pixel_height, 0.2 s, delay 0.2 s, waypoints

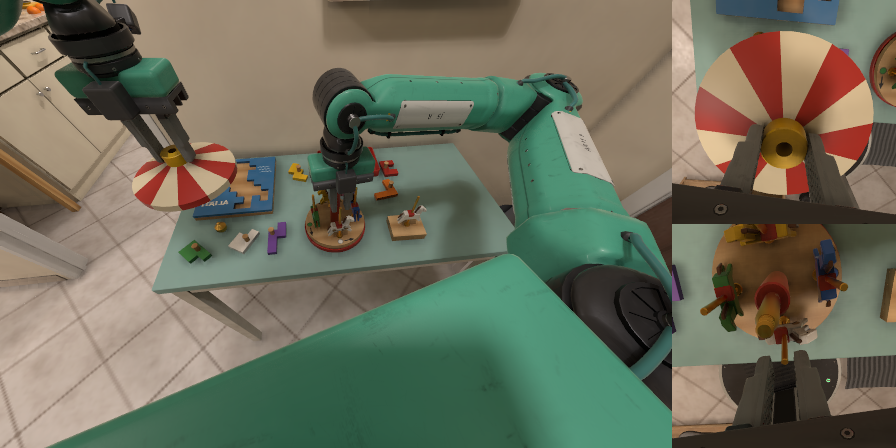R 9 361 318, 0 100 0, 97 0 24, 18. L -259 220 303, 0 100 0, 100 0 3, 34. Camera 517, 0 81 59, 100 0 0

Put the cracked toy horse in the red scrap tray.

R339210132500500500500 L172151297500500500490
